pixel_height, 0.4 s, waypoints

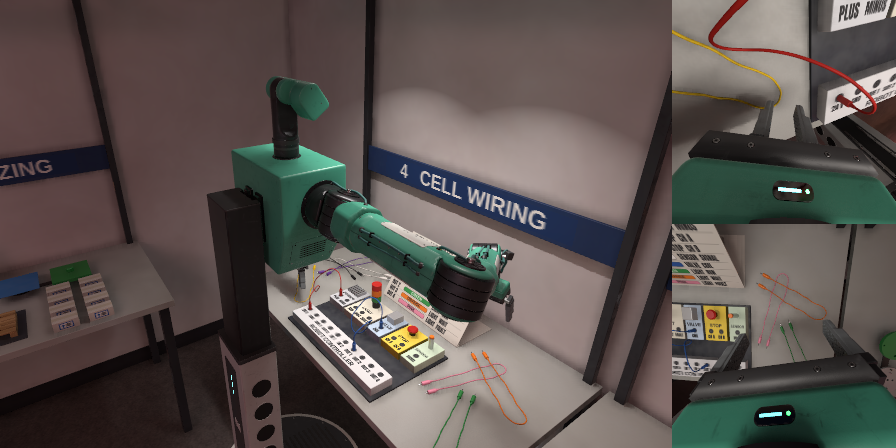R 428 751 1061, 24 94 25, 72 0 -69, 110. L -149 1017 1608, 7 93 -35, 22 -36 -91, 30. Base. Camera 1089, 0 42 91, 100 1 0

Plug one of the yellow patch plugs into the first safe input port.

R487307337 L301279091504505499507 B500500500
